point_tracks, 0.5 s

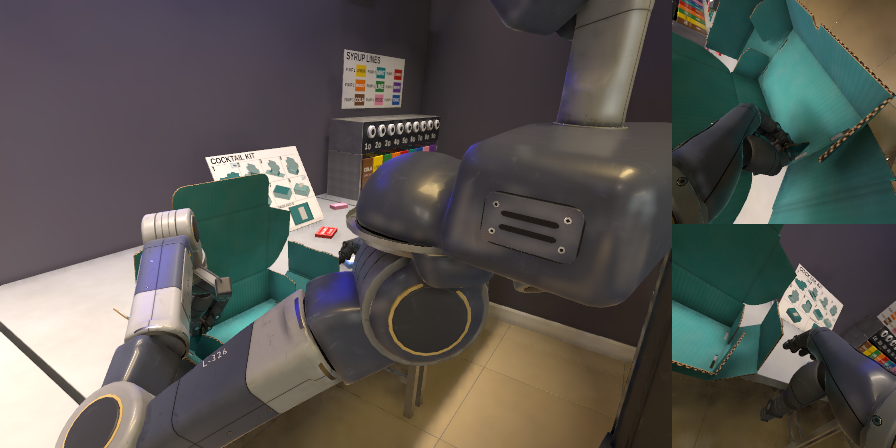R 40 116 934, -34 76 56, -56 -64 52, 95, tips 15 -9 124, 21 100 126, 4 103 125, -13 103 121, -27 99 105. L -251 192 771, -38 87 30, -50 8 -86, 0, tips 16 -39 124, 21 -51 126, 5 -50 125, -12 -49 121, -28 -49 110. Base. Camera 1368, 4 -95 -31
0: (374.2, 235.1, 0.867)
1: (368.7, 294.1, 0.904)
2: (338.2, 257.7, 0.964)
3: (0.015, -0.009, 0.124)
4: (0.021, 0.100, 0.126)
5: (0.004, 0.103, 0.125)
6: (-0.013, 0.103, 0.121)
7: (-0.027, 0.099, 0.105)
10: (217.2, 273.0, 0.734)
11: (193.4, 329.6, 0.762)
12: (201.9, 326.3, 0.779)
13: (0.016, -0.039, 0.124)
14: (0.021, -0.051, 0.126)
15: (0.005, -0.050, 0.125)
16: (-0.012, -0.049, 0.121)
17: (-0.028, -0.049, 0.110)
base: (0.000, 0.000, 0.000)

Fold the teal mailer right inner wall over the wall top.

0: (374.3, 235.0, 0.867)
1: (368.8, 294.1, 0.903)
2: (338.2, 257.6, 0.964)
4: (0.021, 0.103, 0.125)
5: (0.005, 0.103, 0.125)
7: (-0.028, 0.102, 0.103)
10: (215.1, 270.5, 0.738)
11: (192.8, 328.5, 0.763)
12: (201.4, 325.4, 0.780)
13: (0.018, -0.072, 0.106)
14: (0.019, -0.030, 0.115)
15: (0.005, -0.042, 0.120)
16: (-0.012, -0.046, 0.120)
